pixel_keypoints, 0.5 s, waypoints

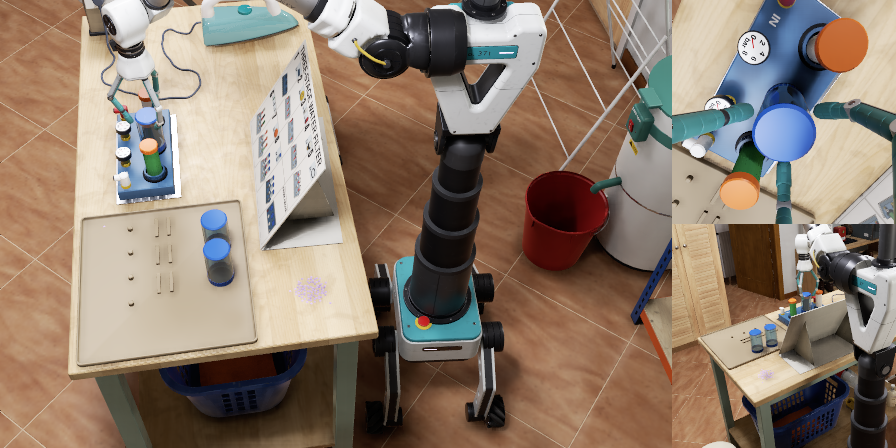R -453 -257 2001, -1 62 78, 98 -16 13, 65, tips 0 -39 200, 34 19 199, -33 19 200. Base. Camera 2414, 1 -62 -78

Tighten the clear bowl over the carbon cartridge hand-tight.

R303284500296344500327336500t500500500i500500500m500500500 B500500500
